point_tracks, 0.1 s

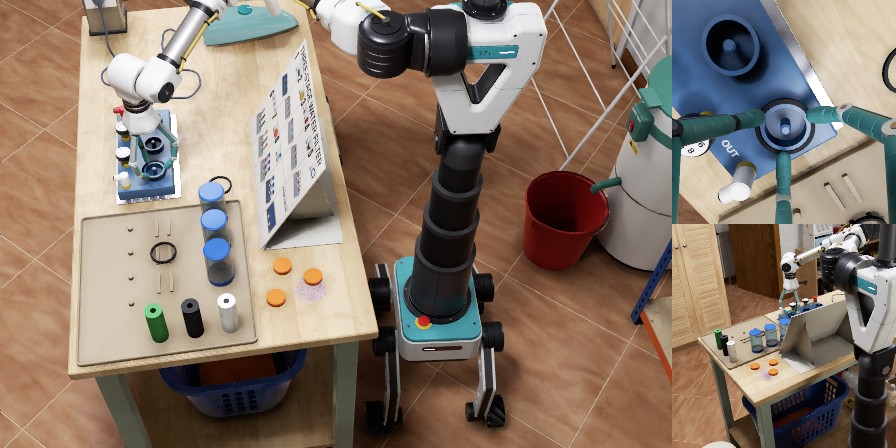R -441 -139 2009, 0 62 79, 61 63 -49, 45, tips 0 -27 199, 27 15 199, -26 14 199. Base. Camera 2414, 1 -62 -78
0: (143.3, 130.4, 1.914)
1: (145.3, 157.5, 2.025)
2: (158.9, 173.6, 1.993)
3: (0.000, -0.027, 0.199)
4: (0.027, 0.015, 0.199)
5: (-0.026, 0.014, 0.199)
base: (0.000, 0.000, 0.000)

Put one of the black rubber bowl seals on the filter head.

0: (143.8, 131.7, 1.918)
1: (147.3, 160.5, 2.024)
2: (157.8, 173.0, 2.000)
3: (0.000, -0.018, 0.197)
4: (0.015, 0.009, 0.196)
5: (-0.014, 0.007, 0.196)
